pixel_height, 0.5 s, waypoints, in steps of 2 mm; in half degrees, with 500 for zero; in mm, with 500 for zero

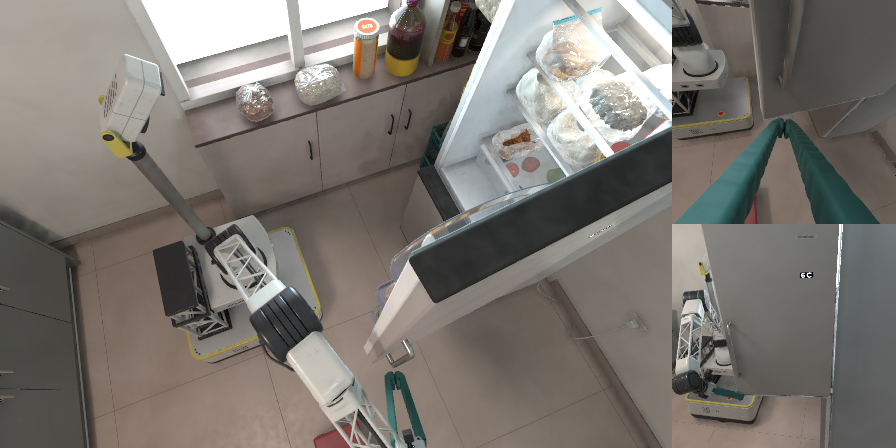R 182 1382 44, -1 76 65, 100 -3 4, 0. Camera 2206, -1 92 40, 100 1 0

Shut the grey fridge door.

R389363413500500500501
